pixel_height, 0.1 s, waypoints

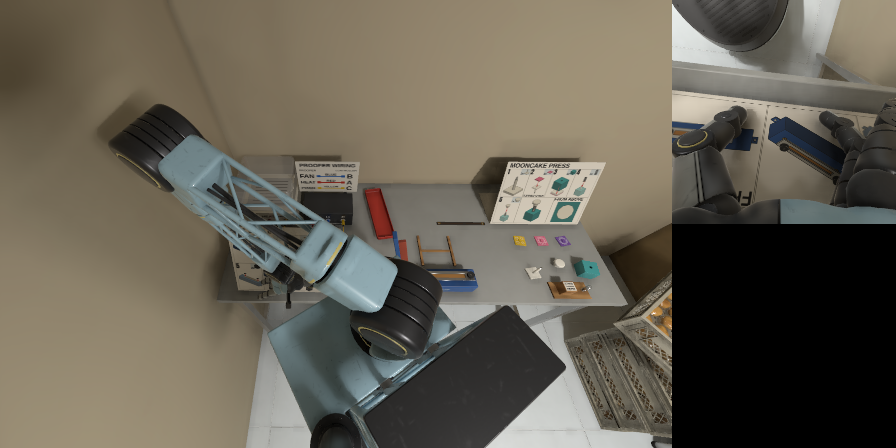R -171 1045 366, -1 99 11, -100 0 -6, 100, tips 0 -63 176, 30 124 157, 0 60 178, -30 117 164. Base. Head -32 57. Camera 1097, 0 84 54, 100 0 0

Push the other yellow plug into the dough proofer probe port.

R292285051500501500499t500501499i500500500m500500500r500508492 B500500500 E502500
